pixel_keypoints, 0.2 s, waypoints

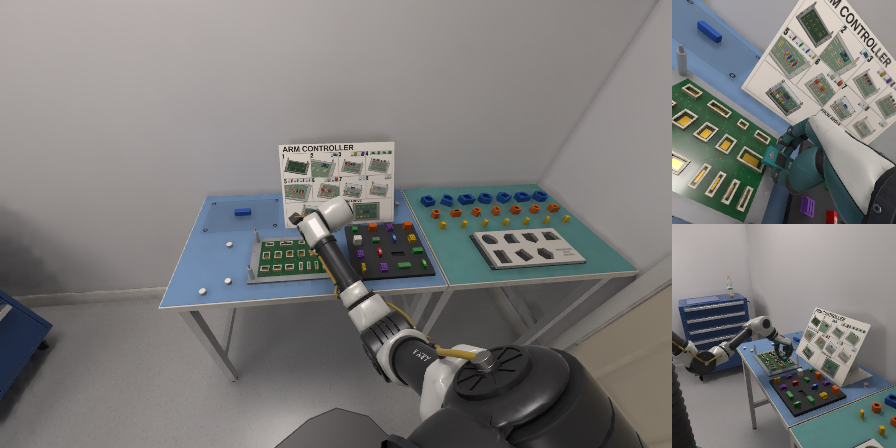R -32 49 846, -3 73 68, -10 -68 73, 21, tips 15 27 124, 25 63 126, 6 63 125, -10 42 56, -22 41 51. Base. Head -36 40. Camera 687, 3 -74 -68

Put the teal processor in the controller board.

R481481504483528510482519497t503528490i497485495m499487495r500500501l500500500 B500500500
